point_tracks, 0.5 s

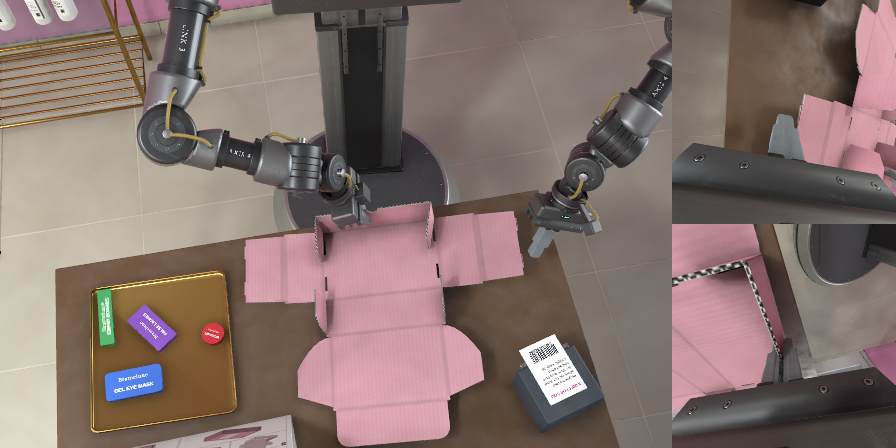R 59 -13 1723, 42 40 82, -5 -89 46, 3. L 394 51 1664, -31 75 58, -94 -14 -32, 0. Base. Camera 2391, -4 -45 -89
0: (339.6, 191.4, 1.625)
1: (364.1, 221.5, 1.718)
2: (363.4, 211.8, 1.728)
10: (563.0, 202.4, 1.594)
11: (530.3, 248.4, 1.660)
12: (539.0, 249.7, 1.667)
base: (0.000, 0.000, 0.000)

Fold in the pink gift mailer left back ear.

0: (342.5, 192.6, 1.626)
1: (365.3, 222.3, 1.721)
2: (364.7, 213.6, 1.730)
10: (545.6, 202.9, 1.600)
11: (513.2, 249.5, 1.663)
12: (521.9, 250.9, 1.670)
